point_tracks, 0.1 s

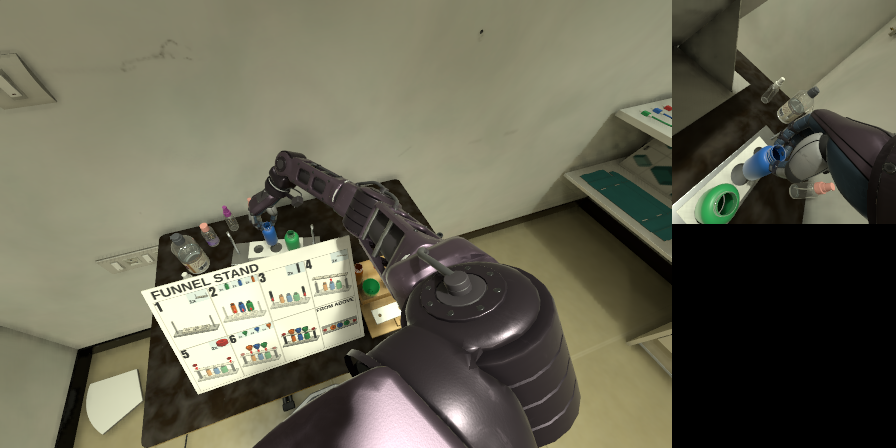R -196 0 750, 0 61 79, -95 24 -19, 14, tips 13 26 105, 21 54 105, 5 50 105, -8 35 47, -18 35 43. Base. Head -42 52. Camera 744, 0 -61 -79
0: (255.8, 193.1, 0.656)
1: (271.6, 221.7, 0.754)
2: (259.7, 224.5, 0.747)
3: (0.013, 0.026, 0.105)
4: (0.021, 0.054, 0.105)
5: (0.005, 0.050, 0.105)
6: (-0.008, 0.035, 0.047)
7: (-0.018, 0.035, 0.043)
base: (0.000, 0.000, 0.000)
head: (-0.741, 0.914)

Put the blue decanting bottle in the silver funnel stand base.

0: (259.6, 199.0, 0.675)
1: (272.3, 226.3, 0.772)
2: (265.3, 228.1, 0.768)
3: (0.015, 0.040, 0.101)
4: (0.018, 0.045, 0.103)
5: (0.005, 0.046, 0.103)
6: (-0.009, 0.036, 0.047)
7: (-0.018, 0.034, 0.043)
head: (-0.740, 0.914)
